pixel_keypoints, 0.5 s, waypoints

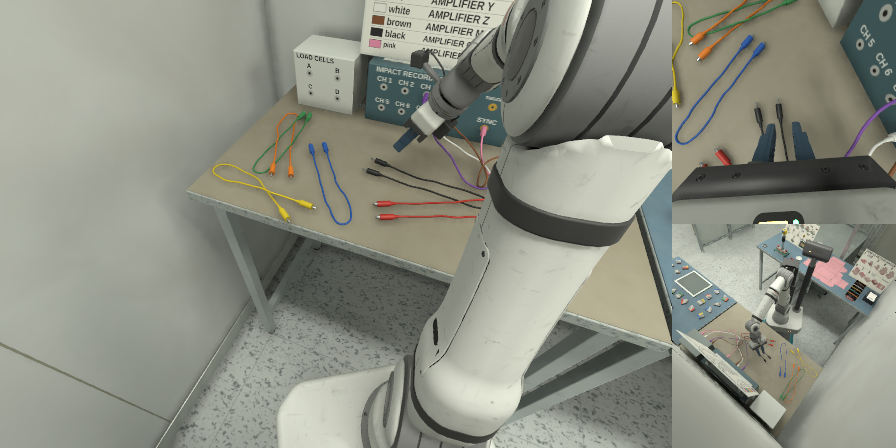R 144 -175 677, -39 33 86, 61 -60 51, 22. Base. Head -10 49. Camera 475, 0 -65 -76

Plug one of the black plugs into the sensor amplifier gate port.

R581352583543406569552393568 B500500500
